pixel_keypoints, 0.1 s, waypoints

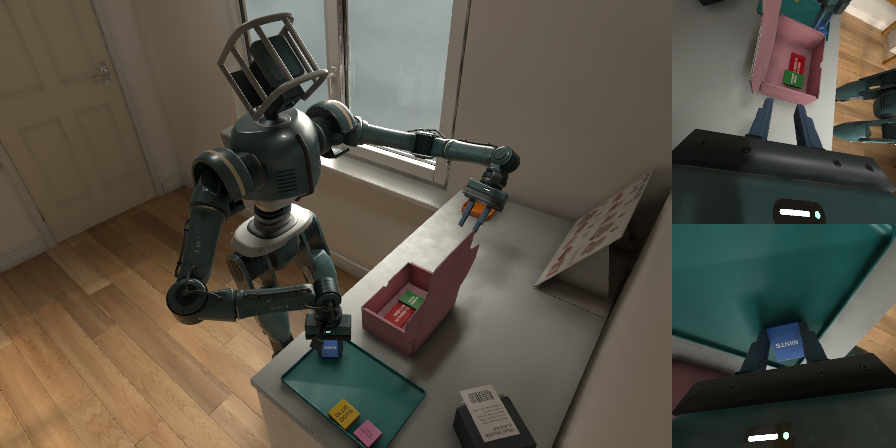R -15 330 1087, 3 81 58, -100 -1 6, 41. L 371 4 1174, -48 88 3, -77 -44 46, 30. Base. Camera 920, -4 -81 -59

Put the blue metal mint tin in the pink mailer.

R497611472510659478490663470 L652444500623495500639507500 B500499500
